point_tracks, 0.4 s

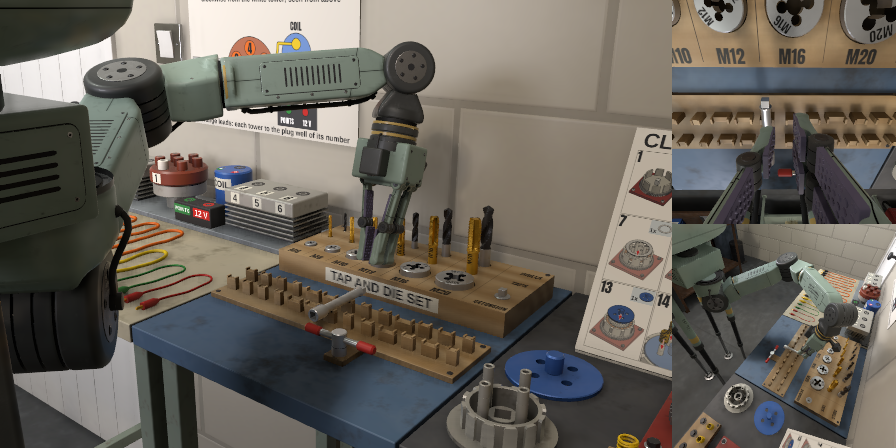R 52 35 952, -17 98 7, 79 18 -59, 16. Base. Camera 416, 1 -95 -30
0: (388.3, 161.9, 0.943)
1: (362.3, 246.0, 0.963)
2: (384.2, 251.4, 0.941)
base: (0.000, 0.000, 0.000)

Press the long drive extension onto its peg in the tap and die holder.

0: (368.5, 182.0, 0.950)
1: (338.8, 264.7, 0.963)
2: (360.1, 270.8, 0.941)
